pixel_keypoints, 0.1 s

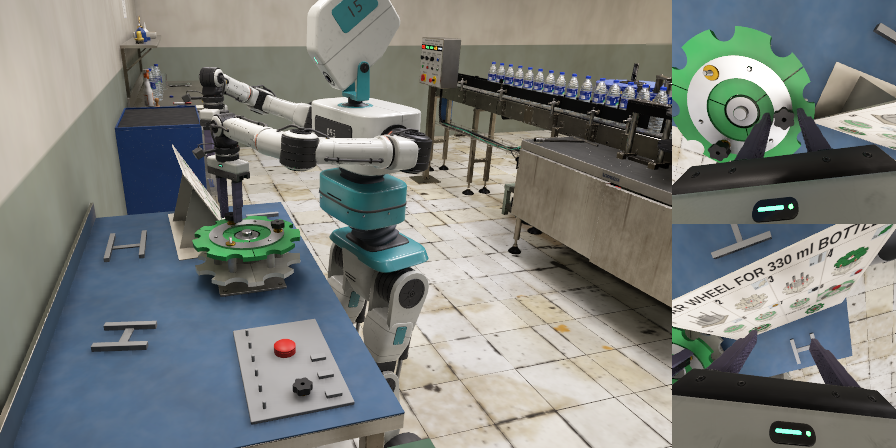R -391 -217 1727, -1 93 37, 15 -37 92, 98. L -299 -24 1493, -1 93 36, -75 -25 61, 49. Base. Camera 699, 1 -93 -37

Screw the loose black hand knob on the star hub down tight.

R379347500 L392426499384485490407487510 B500500500
